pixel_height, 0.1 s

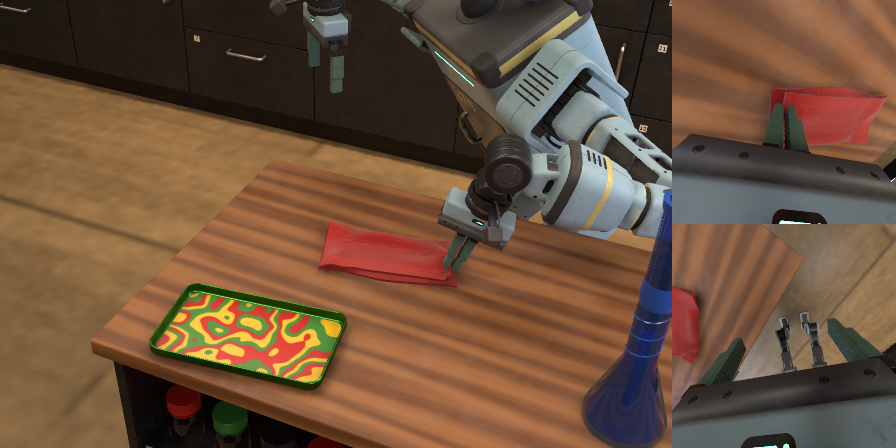R -14 686 1473, 0 100 0, -35 0 94, 110. L 200 857 1116, -31 95 7, -92 -31 23, 4. Camera 891, 1 57 82, 100 -1 0

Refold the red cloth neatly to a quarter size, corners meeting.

R324071205 L453264029501500501514
